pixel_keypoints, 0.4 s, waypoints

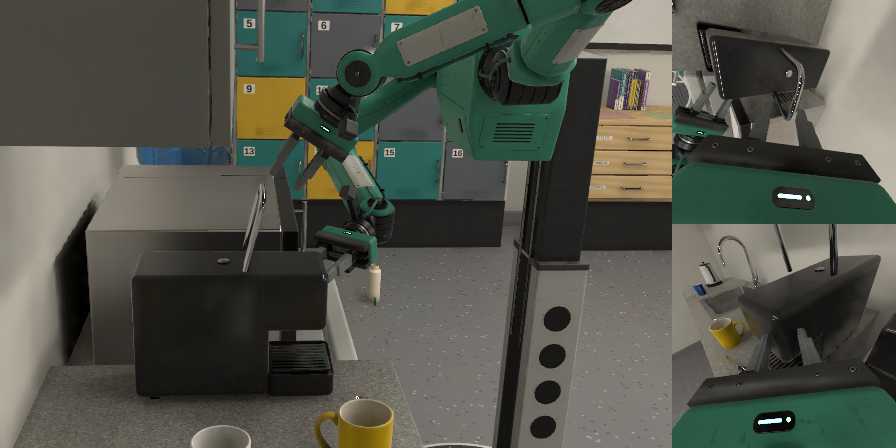R -33 85 1443, -53 44 -73, -84 -20 50, 39. L -78 -79 1315, -57 74 35, -82 -51 -26, 36. Camera 712, 4 -95 -31

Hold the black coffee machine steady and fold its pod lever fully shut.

R513524499491575501466565499 L469357506414430505444457504
